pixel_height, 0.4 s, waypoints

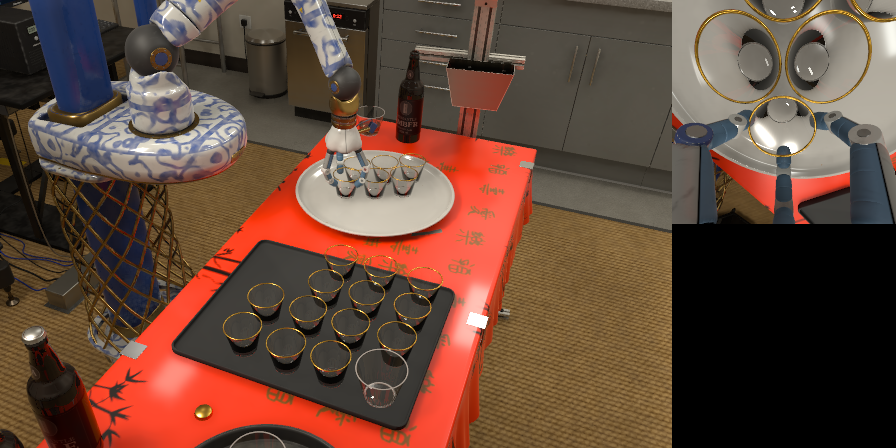R 24 799 1309, 0 100 0, 13 0 -99, 57, tips 0 -44 146, 34 21 146, -21 12 146. Base. Camera 865, 1 58 81, 100 -1 0

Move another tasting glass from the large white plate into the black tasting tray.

R336168114500503500485t500509499i490492497m508496497
